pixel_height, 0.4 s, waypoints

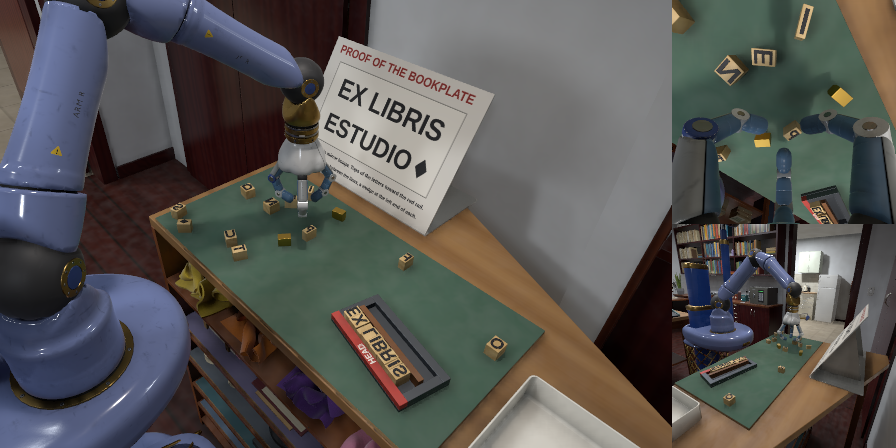R -45 576 782, 0 100 -1, 90 0 -44, 40, tips 0 -28 133, 24 14 132, -24 14 132. Base. Camera 642, 2 62 78, 100 -4 0

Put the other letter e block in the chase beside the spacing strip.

R289192051501509500501t500500500i500500500m500500500 B500500500
